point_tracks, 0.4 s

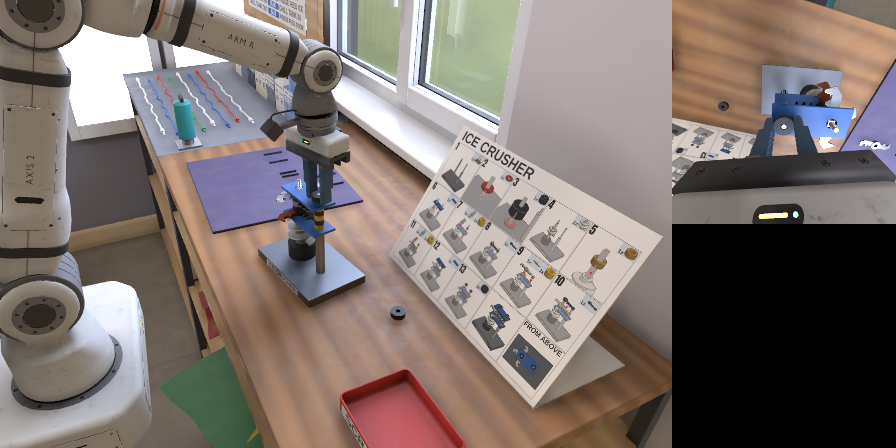R -30 -54 912, 1 84 54, -70 -38 61, 25. Camera 643, 0 -84 -54
0: (315.6, 128.8, 0.847)
1: (326.5, 196.9, 0.898)
2: (309.2, 188.1, 0.926)

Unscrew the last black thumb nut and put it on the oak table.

0: (315.9, 128.2, 0.847)
1: (323.5, 192.0, 0.912)
2: (312.1, 192.1, 0.912)
